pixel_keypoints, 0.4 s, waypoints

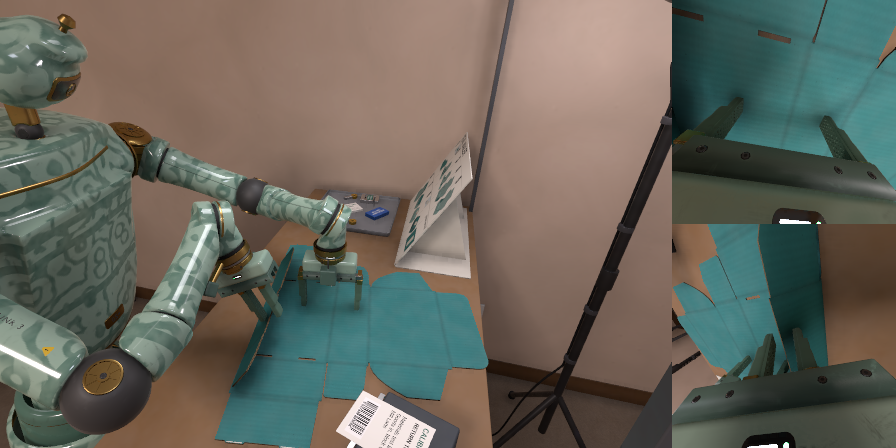R -130 171 730, 40 82 40, -91 31 28, 26. L -12 174 839, 0 88 47, 99 6 -9, 108. Base. Camera 565, 0 -88 -47

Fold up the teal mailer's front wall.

R385532432414615448396616441 L492555509522624508464617509 B500500500
